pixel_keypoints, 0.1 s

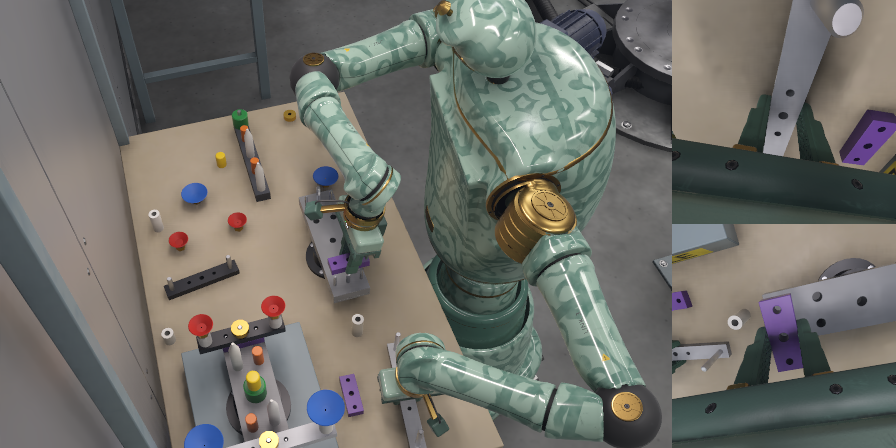R 24 65 1306, -16 63 76, -29 -76 57, 27. L 126 306 1278, -3 45 89, -99 12 -9, 27. Base. Camera 1223, 1 -59 -80

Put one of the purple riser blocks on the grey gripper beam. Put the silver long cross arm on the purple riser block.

R523495506513563512510550500 L577729500563756501575753499 B500500500
